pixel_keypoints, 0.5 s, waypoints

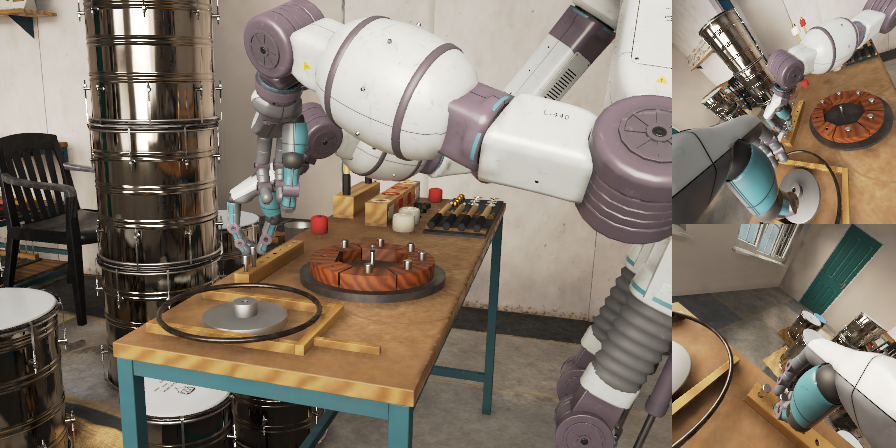R -158 41 1266, -1 97 22, -98 -5 18, 4, tips 21 44 153, 34 71 154, 9 67 153. L -81 -43 987, 0 97 22, 33 21 -92, 50, tips 21 -23 153, 29 -93 154, 6 -93 154. Camera 390, 1 -98 -22

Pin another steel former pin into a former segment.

R424409488430502489420501488t501510497i498493498m500497499 L445336500452462498440450502t500500500i500501500m500500500
